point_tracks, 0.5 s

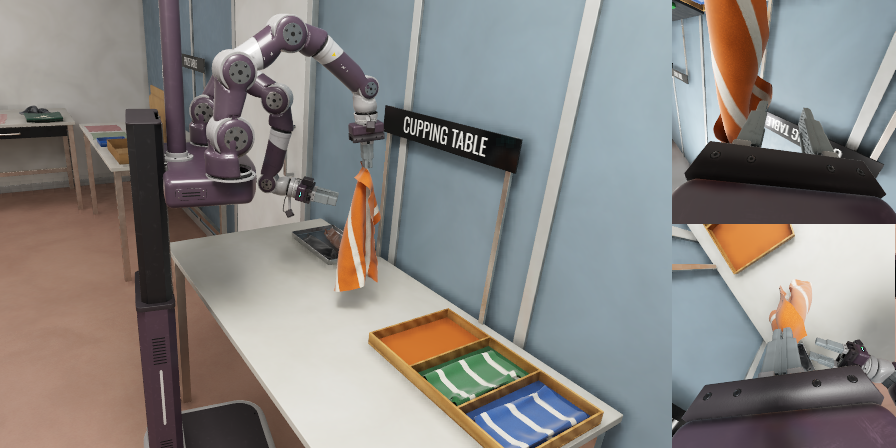R 94 -182 1526, 6 91 42, -96 17 -23, 2. L -7 -85 1697, 97 25 0, 10 -35 93, 45. Base. Camera 885, 6 -93 -36
0: (365.0, 122.6, 1.476)
1: (369.8, 161.8, 1.528)
2: (363.0, 162.8, 1.523)
10: (297.9, 188.5, 1.697)
11: (333.8, 194.6, 1.727)
12: (331.8, 200.6, 1.666)
base: (0.000, 0.000, 0.000)

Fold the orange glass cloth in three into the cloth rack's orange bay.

0: (365.1, 122.5, 1.476)
1: (369.3, 161.8, 1.529)
2: (363.2, 162.8, 1.523)
10: (299.3, 188.6, 1.691)
11: (335.4, 194.9, 1.719)
12: (333.1, 200.9, 1.658)
